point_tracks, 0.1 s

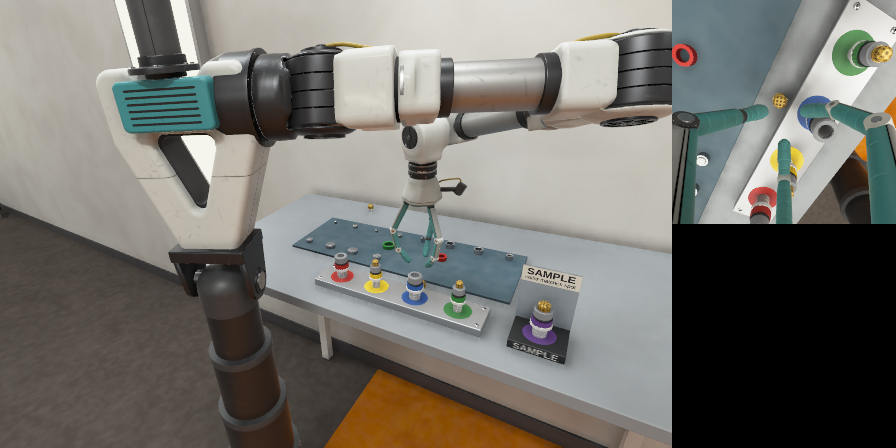R 200 80 892, 7 90 42, -59 38 -71, 41, tips 0 -26 199, 23 13 199, -23 14 199. Base. Camera 561, -8 -90 -42
0: (420.6, 210.1, 0.842)
1: (425.0, 251.3, 0.914)
2: (413.9, 262.7, 0.870)
3: (0.000, -0.026, 0.199)
4: (0.023, 0.013, 0.199)
5: (-0.023, 0.014, 0.199)
base: (0.000, 0.000, 0.000)

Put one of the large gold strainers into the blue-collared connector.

0: (421.8, 219.5, 0.858)
1: (424.5, 260.0, 0.928)
2: (416.3, 269.9, 0.890)
3: (0.000, -0.020, 0.197)
4: (0.015, 0.009, 0.197)
5: (-0.015, 0.009, 0.197)
